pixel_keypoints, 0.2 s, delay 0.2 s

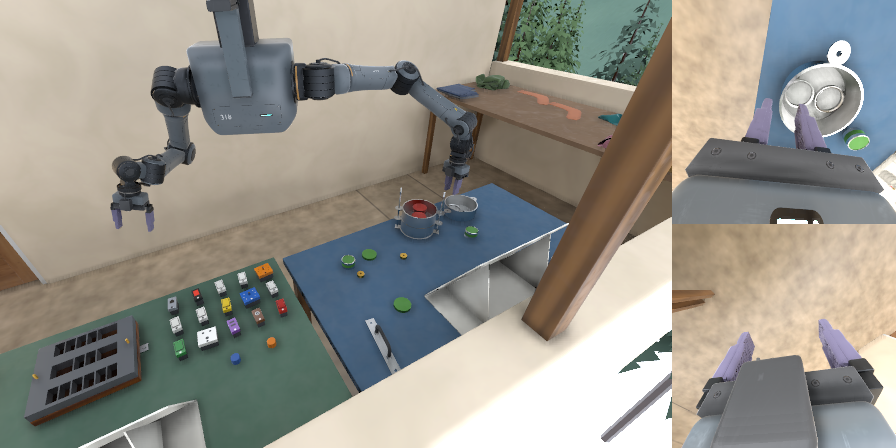R -705 6 1161, -14 89 44, -99 -9 -13, 94. L 493 -149 1412, 3 80 60, 54 49 -68, 34. Base. Camera 835, -3 -80 -60

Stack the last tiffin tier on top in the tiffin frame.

R295454500 L618412505618454505608446504 B500500500
